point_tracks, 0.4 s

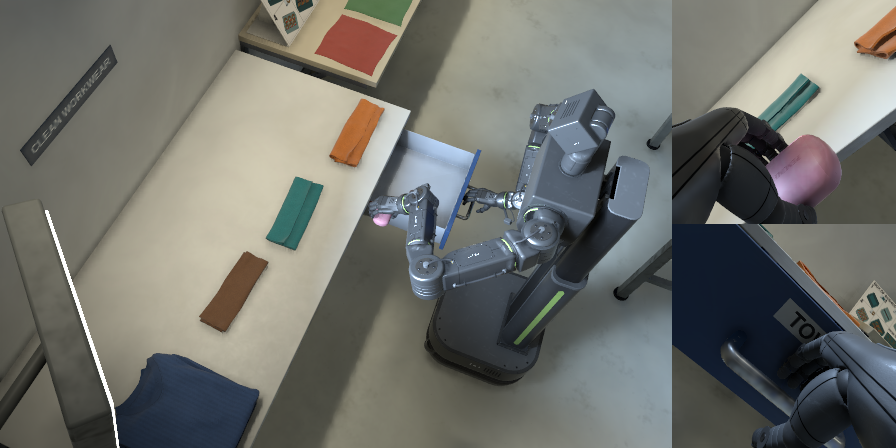R 508 -65 2291, -38 31 87, -84 -52 -18, 49, tips 13 9 105, 18 71 106, 3 70 105, -11 71 102, -23 73 92. L 155 -37 1986, -12 45 88, 92 38 -7, 50, tips 13 -8 104, 17 -70 105, 3 -70 105, -10 -69 103, -23 -66 92. Base. Camera 2641, 3 -49 -87
0: (490.3, 194.2, 2.186)
1: (478.3, 210.4, 2.297)
2: (463.6, 200.8, 2.285)
3: (0.013, 0.009, 0.105)
4: (0.018, 0.071, 0.106)
5: (0.003, 0.070, 0.105)
6: (-0.011, 0.071, 0.102)
7: (-0.023, 0.073, 0.092)
10: (390.4, 193.2, 1.879)
11: (392.8, 215.6, 1.983)
12: (372.9, 207.4, 1.988)
13: (0.013, -0.008, 0.104)
14: (0.017, -0.070, 0.105)
15: (0.003, -0.070, 0.105)
16: (-0.010, -0.069, 0.103)
17: (-0.023, -0.066, 0.092)
base: (0.000, 0.000, 0.000)

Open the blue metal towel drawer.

0: (491.9, 179.7, 2.106)
1: (485.4, 199.6, 2.214)
2: (466.3, 189.3, 2.210)
3: (0.013, 0.006, 0.105)
4: (0.018, 0.073, 0.105)
5: (0.003, 0.082, 0.105)
6: (-0.011, 0.074, 0.102)
7: (-0.023, 0.075, 0.092)
10: (390.4, 193.1, 1.879)
11: (390.7, 214.6, 1.984)
12: (375.0, 208.2, 1.987)
13: (0.013, -0.027, 0.102)
14: (0.018, -0.060, 0.104)
15: (0.004, -0.065, 0.105)
16: (-0.010, -0.067, 0.102)
